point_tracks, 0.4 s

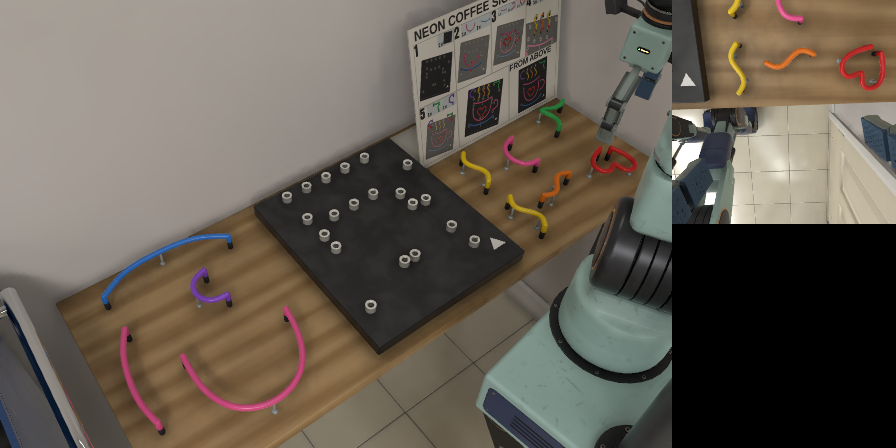R 472 -174 1057, 1 67 75, 65 -57 50, 138. Base. Camera 1695, 0 -67 -75
0: (648.3, 54.1, 0.967)
1: (601.0, 141.5, 1.017)
2: (642.3, 94.4, 1.096)
base: (0.000, 0.000, 0.000)

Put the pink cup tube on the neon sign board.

0: (589.2, 60.4, 0.972)
1: (548.5, 148.7, 1.019)
2: (585.2, 98.4, 1.105)
